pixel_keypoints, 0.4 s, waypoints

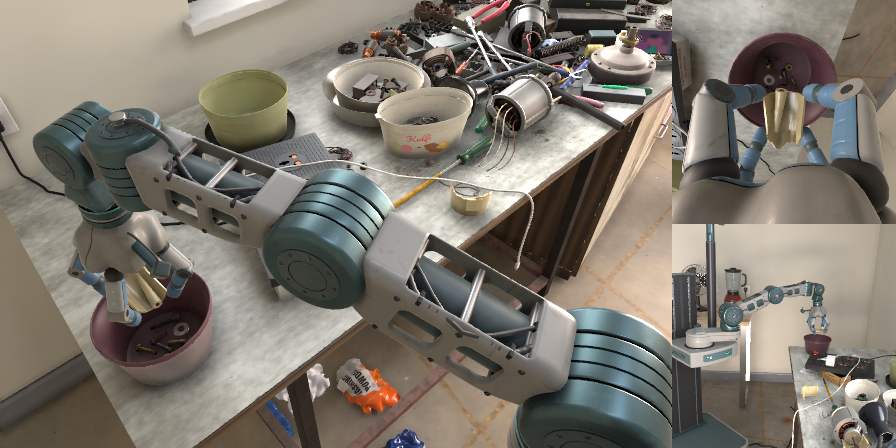R -279 90 737, -6 66 75, -100 -2 -6, 70, tips 0 -45 157, 46 0 157, 0 44 157, -44 0 157. Camera 721, -6 -71 -70

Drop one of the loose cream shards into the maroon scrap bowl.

R294551561342626552285626554t500502500i497500500m500499500r501500500
